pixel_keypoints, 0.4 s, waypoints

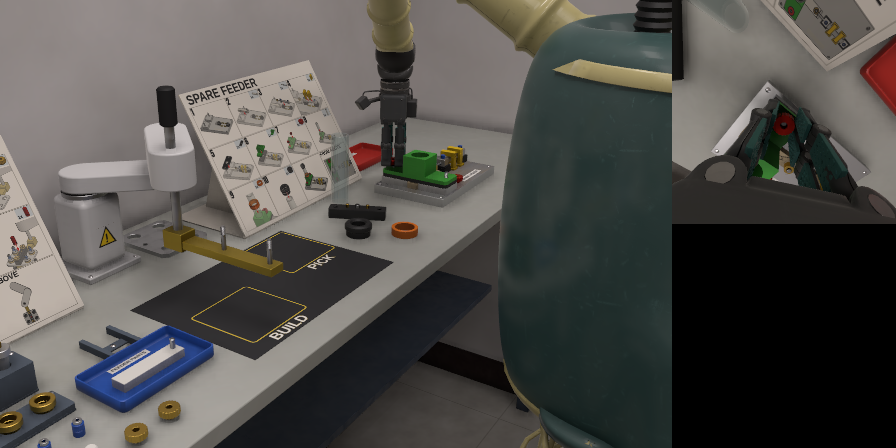R 129 -153 1723, 1 92 38, 16 -38 91, 24. Base. Camera 1449, 0 -92 -38

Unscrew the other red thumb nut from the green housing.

R557319501561400506551395496
